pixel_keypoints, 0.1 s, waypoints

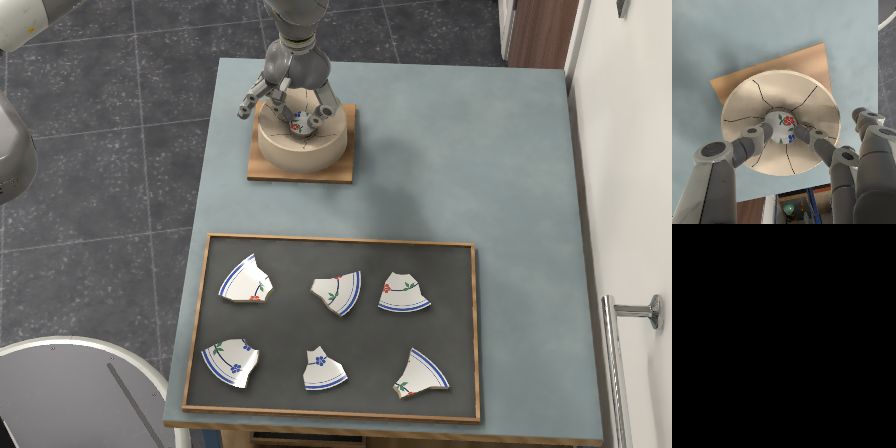R -65 -197 2017, 0 60 80, -92 -31 23, 27, tips 0 -27 176, 30 97 176, 0 23 179, -30 95 177. Base. Camera 2359, 0 -61 -79

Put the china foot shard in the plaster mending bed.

R462269503471343504456336502t500510497i500500500m500487496r500500500 B500500500
